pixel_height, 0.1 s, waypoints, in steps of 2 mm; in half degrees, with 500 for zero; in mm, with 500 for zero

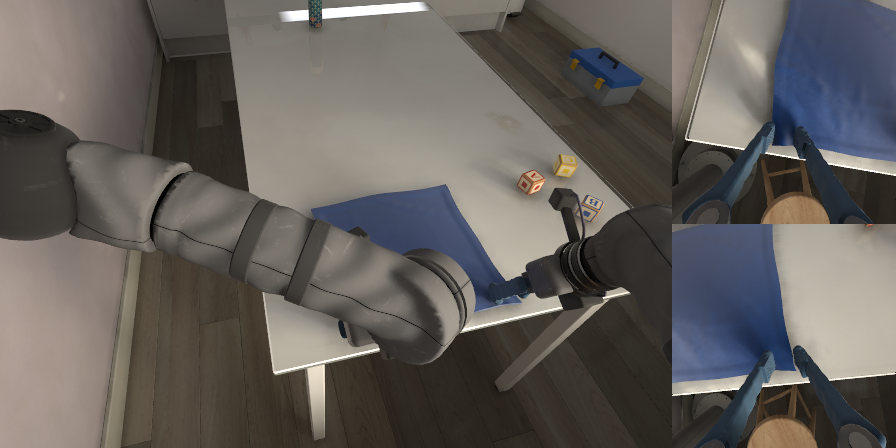R 289 530 320, -12 93 36, 96 2 26, 30. L 57 531 258, -8 93 37, 96 -3 27, 30. Camera 1290, 2 76 65, 100 -2 0

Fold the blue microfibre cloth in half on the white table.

R508291379500500499499 L368325379500501501499
